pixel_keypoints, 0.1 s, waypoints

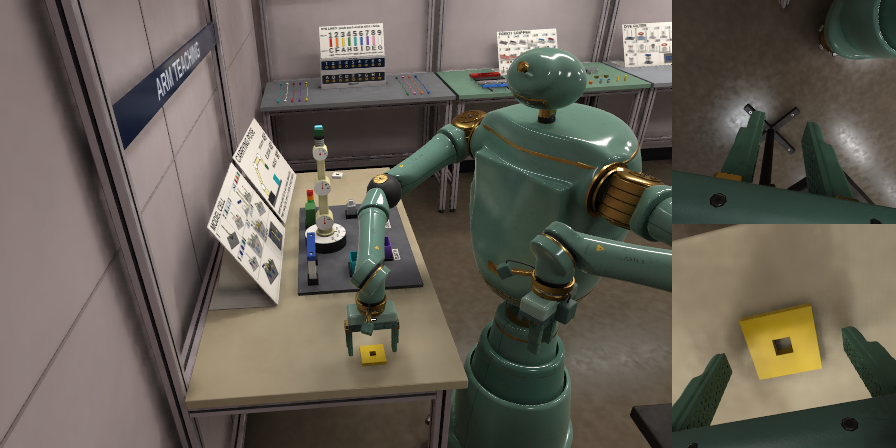R 87 296 1190, 6 87 49, -100 9 -4, 94. L 386 222 942, 5 87 50, 77 -35 53, 33. Base. Camera 1727, -5 -87 -50

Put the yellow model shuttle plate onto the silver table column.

R534628504559683504512690503 L712599498710662502693684498 B500500501
